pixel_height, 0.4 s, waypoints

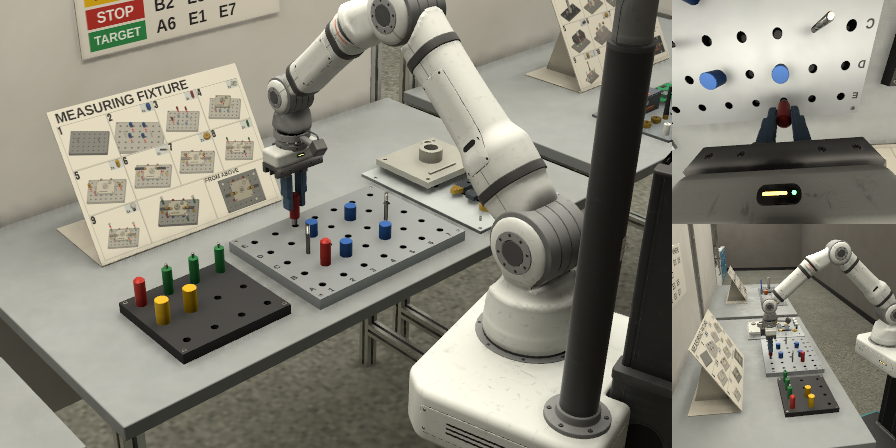R -85 874 1686, 0 100 -1, -75 0 -66, 19. Camera 949, 0 48 88, 100 0 0

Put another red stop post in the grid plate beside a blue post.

R294209056500500501481
